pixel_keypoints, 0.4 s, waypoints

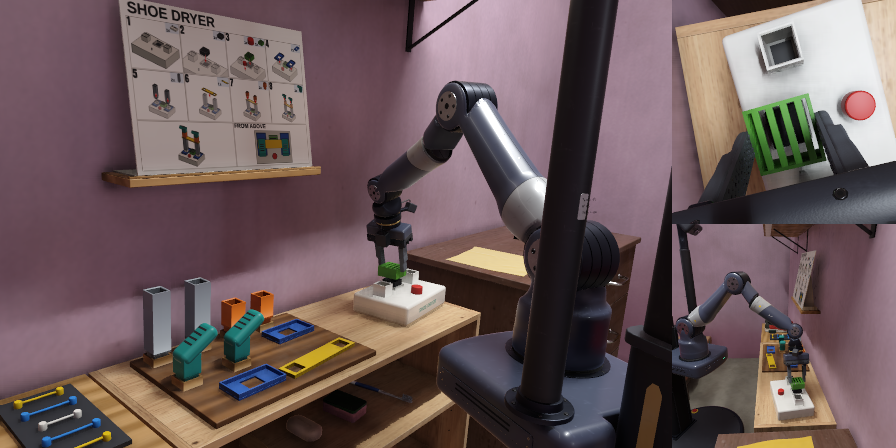R 151 107 1442, 13 89 44, 82 16 -55, 55. Base. Camera 1227, 5 -98 -20

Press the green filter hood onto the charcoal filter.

R556505504546560501567570505 B500500500
